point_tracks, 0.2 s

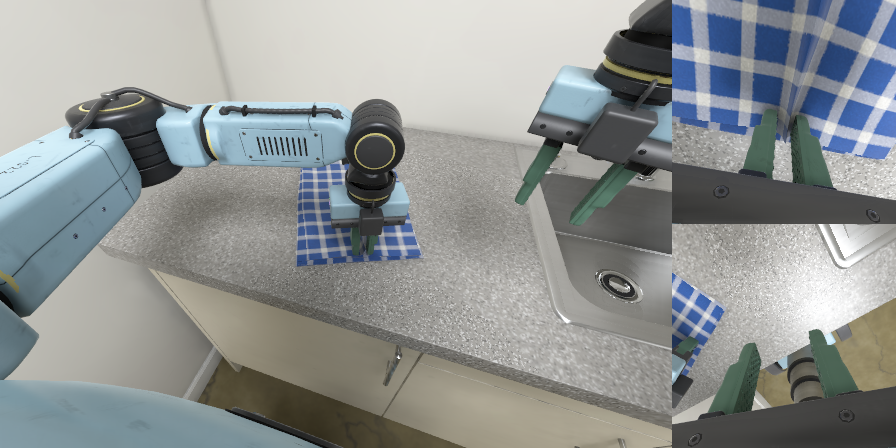R 237 -25 303, 0 69 73, 80 43 -41, 44. L 47 40 486, 0 70 72, 100 -5 5, 14. Camera 396, 0 -69 -72
0: (638.9, 85.4, 0.216)
1: (520.3, 189.3, 0.316)
2: (586.0, 212.7, 0.290)
10: (367.6, 192.3, 0.400)
11: (371.4, 245.1, 0.487)
12: (352.0, 246.1, 0.485)

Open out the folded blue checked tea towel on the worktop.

0: (638.9, 85.5, 0.216)
1: (520.3, 189.3, 0.316)
2: (586.0, 212.7, 0.290)
10: (368.3, 192.3, 0.400)
11: (370.2, 245.2, 0.487)
12: (354.5, 246.0, 0.485)
